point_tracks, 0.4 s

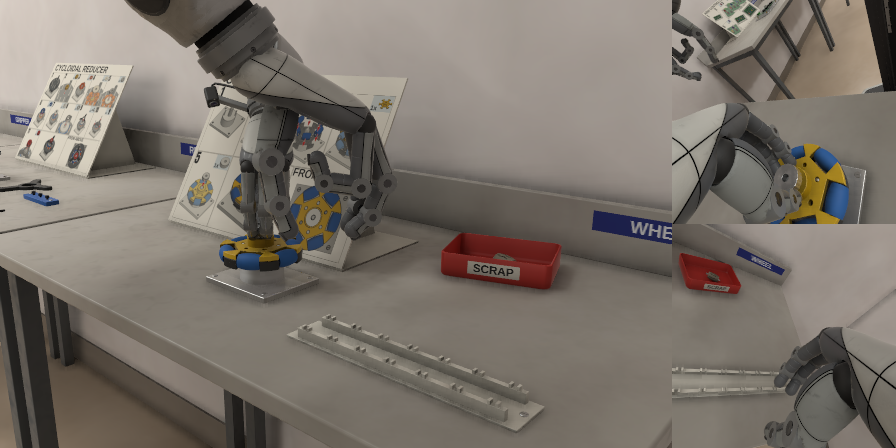R -13 -3 560, 0 97 26, 98 -6 20, 38, tips 14 23 134, 25 78 136, 7 78 135, -11 44 71. L -100 1 874, 1 96 27, -6 -27 96, 22, tips 15 -31 134, 26 -70 135, 6 -69 135, -11 -46 60. Camera 1114, 0 -96 -26
0: (318.0, 75.7, 0.528)
1: (285.6, 221.4, 0.554)
2: (352.6, 217.5, 0.565)
3: (0.014, 0.023, 0.134)
4: (0.025, 0.078, 0.136)
5: (0.007, 0.078, 0.135)
6: (-0.011, 0.044, 0.071)
10: (256.2, 133.6, 0.842)
11: (260.7, 219.3, 0.894)
12: (259.0, 227.9, 0.853)
13: (0.015, -0.031, 0.134)
14: (0.026, -0.070, 0.135)
15: (0.006, -0.069, 0.135)
16: (-0.011, -0.046, 0.060)

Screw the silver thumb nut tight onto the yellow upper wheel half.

0: (318.8, 76.1, 0.528)
1: (286.2, 221.7, 0.554)
2: (353.4, 217.8, 0.566)
10: (256.4, 133.8, 0.841)
11: (267.8, 221.8, 0.882)
12: (251.6, 225.8, 0.864)
13: (0.018, -0.067, 0.119)
14: (0.023, -0.052, 0.129)
15: (0.006, -0.054, 0.128)
16: (-0.012, -0.047, 0.060)
